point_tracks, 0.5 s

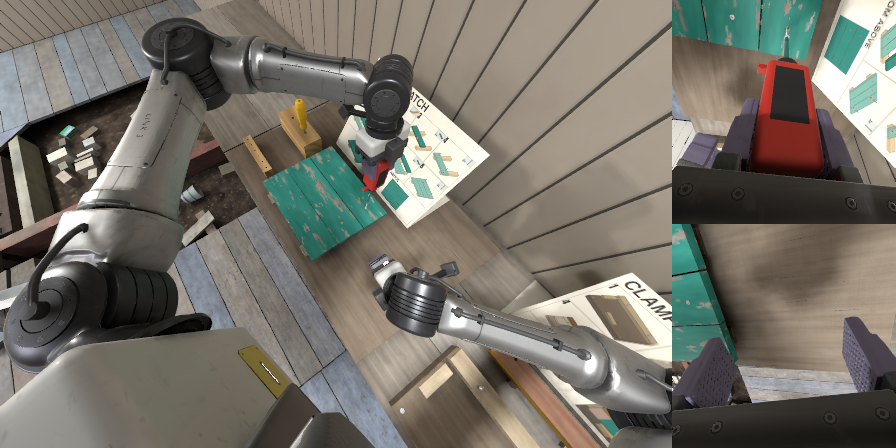R 121 128 505, 2 7 100, 55 83 -7, 94. L 96 -131 509, 7 48 87, 84 -51 21, 42. Base. Head 41 68. Camera 707, 0 -38 -93
0: (403.9, 292.7, 0.385)
1: (374.4, 258.5, 0.508)
2: (403.0, 301.4, 0.501)
10: (383.7, 118.4, 0.404)
11: (388.1, 159.2, 0.516)
12: (366.5, 171.5, 0.503)
base: (0.000, 0.000, 0.000)
head: (0.719, 1.183)

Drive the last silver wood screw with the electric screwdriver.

0: (403.8, 292.4, 0.385)
1: (374.4, 258.2, 0.509)
2: (402.9, 301.1, 0.501)
10: (381.6, 125.6, 0.420)
11: (384.5, 164.7, 0.531)
12: (367.2, 174.6, 0.520)
